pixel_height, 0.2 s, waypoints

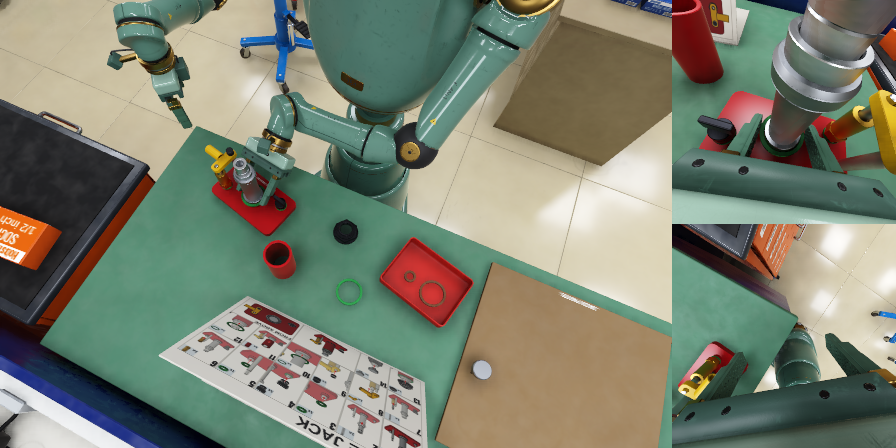R -354 720 589, 0 100 0, -30 0 96, 110. L -192 813 401, -44 60 -66, -83 -1 55, 59. Base. Camera 853, 1 93 37, 100 -1 0

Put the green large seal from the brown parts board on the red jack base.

R181102133500500500500 L252194034501500498493 B500500500
